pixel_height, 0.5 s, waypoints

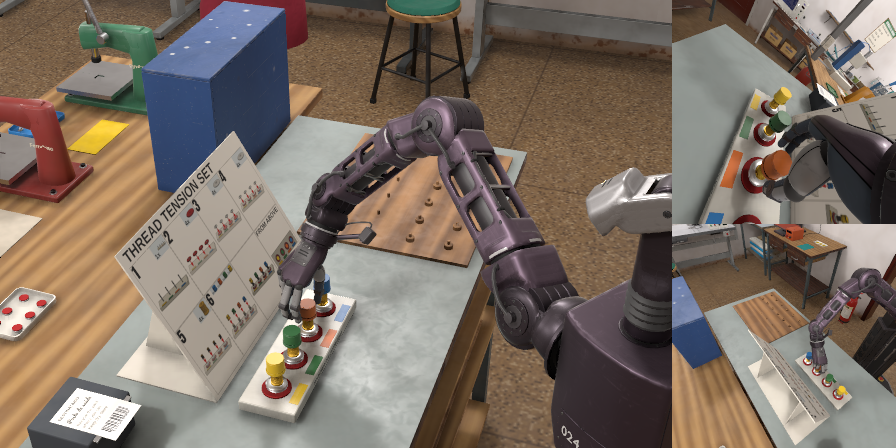R -69 1044 1272, 0 100 0, -64 0 -77, 45, tips 12 11 104, 20 68 105, 5 68 105, -8 34 56, -18 33 50. Base. Camera 1127, -1 57 82, 100 2 0

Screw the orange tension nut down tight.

R305307082499417500476t500512500i500487500m500487500r500500499l500500499 B500500500
